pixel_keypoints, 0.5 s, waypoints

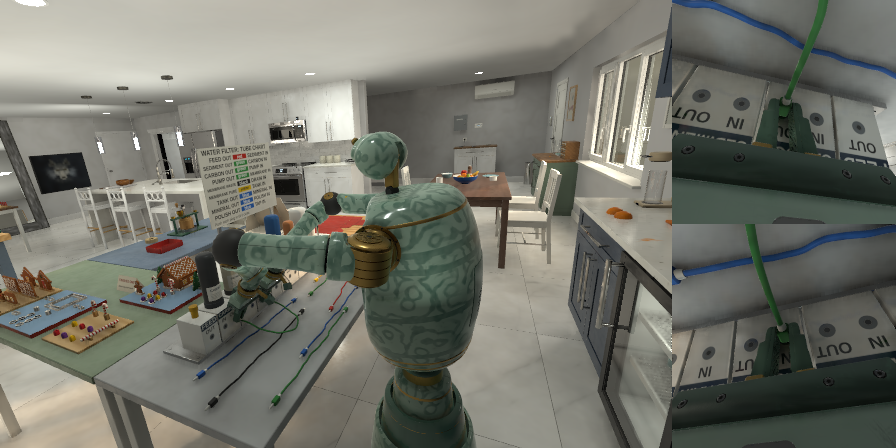R -280 286 1227, -36 82 45, -42 29 -86, 13. L -341 324 1100, -36 82 44, -42 28 -86, 13. Base. Camera 654, -8 -96 -27

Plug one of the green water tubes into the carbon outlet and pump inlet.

R435574502430604506423612497 L410599500397641497405632505 B500500500
